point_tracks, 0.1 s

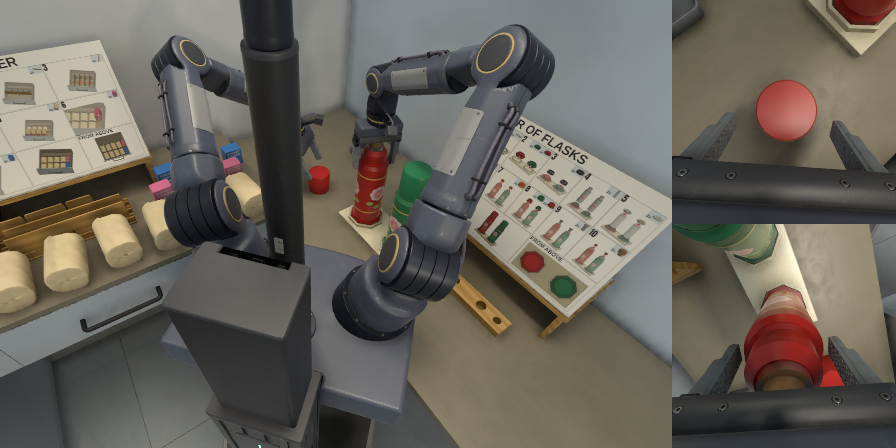R 101 -167 974, -4 68 73, -96 18 -22, 92. L -74 -186 1172, 37 70 61, -25 70 -67, 100. Base. Camera 819, 4 -68 -73
0: (378.7, 120.2, 0.887)
1: (392.2, 157.4, 0.986)
2: (352.9, 163.1, 0.961)
10: (295.7, 133.0, 1.099)
11: (306.5, 176.6, 1.131)
12: (317.3, 154.1, 1.212)
base: (0.000, 0.000, 0.000)

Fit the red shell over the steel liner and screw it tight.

0: (378.7, 120.4, 0.887)
1: (385.2, 151.4, 1.004)
2: (359.5, 169.7, 0.945)
10: (295.7, 133.0, 1.099)
11: (306.5, 176.6, 1.131)
12: (317.2, 154.1, 1.212)
